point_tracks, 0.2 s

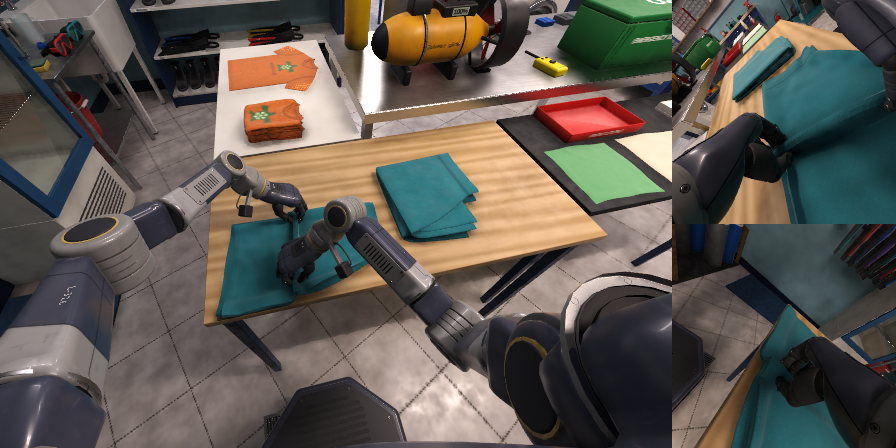R -92 137 682, -2 60 80, -97 18 -16, 2, tips 17 45 121, 21 62 125, 4 61 124, -13 59 123, -27 59 109. L -126 -13 795, 5 59 81, -97 22 -10, 3, tips 17 -44 121, 21 -62 125, 4 -61 125, -12 -57 122, -27 -58 109. Base. Camera 1444, -1 -60 -80
0: (293.0, 253.2, 0.587)
1: (302.3, 277.2, 0.684)
2: (293.5, 279.1, 0.681)
3: (0.017, 0.045, 0.121)
4: (0.021, 0.062, 0.125)
5: (0.004, 0.061, 0.124)
6: (-0.013, 0.059, 0.123)
7: (-0.027, 0.059, 0.109)
10: (283.0, 189.9, 0.698)
11: (287.4, 219.2, 0.794)
12: (295.1, 217.6, 0.796)
13: (0.017, -0.044, 0.121)
14: (0.021, -0.062, 0.125)
15: (0.004, -0.061, 0.125)
16: (-0.012, -0.057, 0.122)
17: (-0.027, -0.058, 0.109)
base: (0.000, 0.000, 0.000)

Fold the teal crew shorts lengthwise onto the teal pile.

0: (293.3, 251.3, 0.581)
1: (302.2, 275.8, 0.678)
2: (294.0, 277.6, 0.675)
3: (0.019, 0.062, 0.112)
4: (0.021, 0.046, 0.119)
5: (0.004, 0.053, 0.121)
6: (-0.012, 0.057, 0.122)
7: (-0.027, 0.060, 0.109)
10: (282.0, 188.9, 0.695)
11: (286.5, 218.6, 0.790)
12: (293.5, 217.1, 0.792)
13: (0.018, -0.063, 0.112)
14: (0.020, -0.044, 0.119)
15: (0.005, -0.053, 0.122)
16: (-0.012, -0.055, 0.122)
